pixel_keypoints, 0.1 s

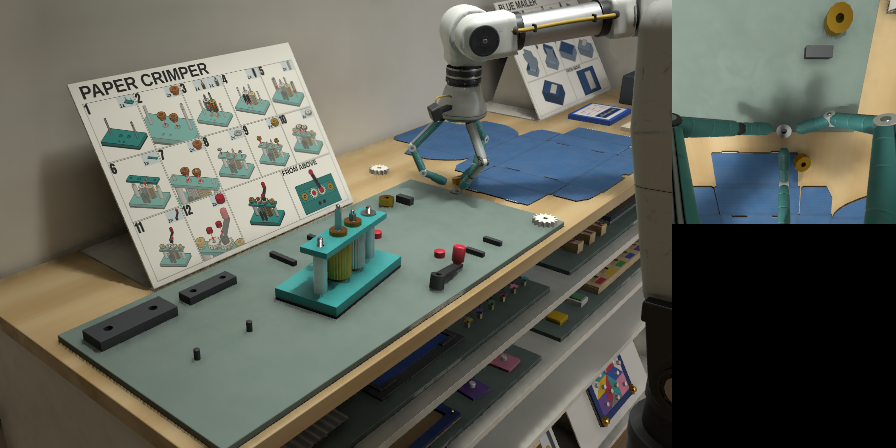R 216 -52 1310, 1 92 40, -32 -38 87, 34, tips 0 -23 167, 21 12 168, -21 12 167. Base. Camera 485, -1 -92 -40

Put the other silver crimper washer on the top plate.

R622367503626471501610454505t500500500i499500499m499500500 B500500500
